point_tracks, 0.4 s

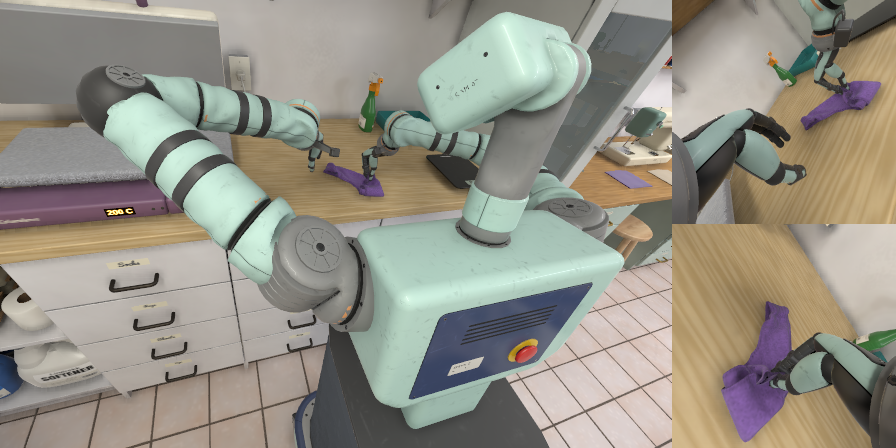R 102 -150 949, -5 82 57, -53 -50 68, 0, tips 13 32 105, 19 42 105, 4 40 105. L -57 -163 784, -9 59 80, -19 78 -59, 38, tips 13 -14 104, 18 -64 105, 3 -65 106. Base. Camera 1133, 13 -74 -66
0: (372.0, 137.9, 0.881)
1: (369.5, 176.6, 0.942)
2: (365.7, 174.1, 0.956)
3: (0.013, 0.032, 0.105)
4: (0.019, 0.042, 0.105)
5: (0.004, 0.040, 0.105)
10: (314.7, 120.4, 0.688)
11: (310.5, 167.7, 0.767)
12: (315.8, 153.0, 0.802)
13: (0.013, -0.014, 0.104)
14: (0.018, -0.064, 0.105)
15: (0.003, -0.065, 0.106)
base: (0.000, 0.000, 0.000)

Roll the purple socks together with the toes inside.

0: (367.2, 136.9, 0.902)
1: (367.4, 175.8, 0.955)
2: (363.5, 173.9, 0.969)
3: (0.018, 0.070, 0.081)
4: (0.014, 0.016, 0.090)
5: (0.004, 0.028, 0.097)
10: (314.5, 120.4, 0.688)
11: (310.3, 167.7, 0.767)
12: (315.6, 153.0, 0.802)
